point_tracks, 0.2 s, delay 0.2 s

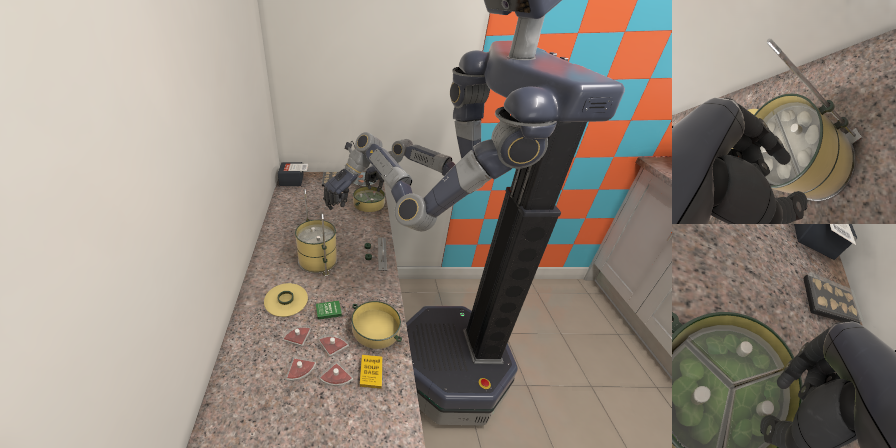R 170 -163 1591, 3 81 58, -85 -28 44, 16, tips 15 25 124, 15 68 125, 6 44 75, -10 40 66, -21 39 60. L 2 -67 1243, 3 81 59, 92 -25 29, 16, tips 15 -25 124, 15 -69 125, 7 -43 74, -10 -40 66, -22 -39 60. Base. Camera 872, -3 -81 -58
0: (373.8, 162.2, 1.521)
1: (376.6, 187.6, 1.584)
2: (369.4, 185.7, 1.599)
3: (0.015, 0.025, 0.124)
4: (0.015, 0.068, 0.125)
5: (0.006, 0.044, 0.075)
6: (-0.010, 0.040, 0.066)
7: (-0.021, 0.039, 0.060)
10: (334.4, 173.4, 1.172)
11: (340.2, 202.8, 1.248)
12: (330.7, 205.1, 1.238)
13: (0.015, -0.025, 0.124)
14: (0.015, -0.069, 0.125)
15: (0.007, -0.043, 0.074)
16: (-0.010, -0.040, 0.066)
17: (-0.022, -0.039, 0.060)
base: (0.000, 0.000, 0.000)

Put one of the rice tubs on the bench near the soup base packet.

0: (373.8, 162.0, 1.521)
1: (376.6, 187.4, 1.583)
2: (369.3, 185.5, 1.599)
3: (0.015, 0.026, 0.124)
5: (0.006, 0.044, 0.074)
7: (-0.021, 0.039, 0.059)
10: (317.1, 178.9, 1.158)
11: (324.0, 208.3, 1.234)
12: (314.3, 210.8, 1.224)
14: (0.015, -0.068, 0.125)
16: (-0.010, -0.040, 0.065)
17: (-0.021, -0.039, 0.059)
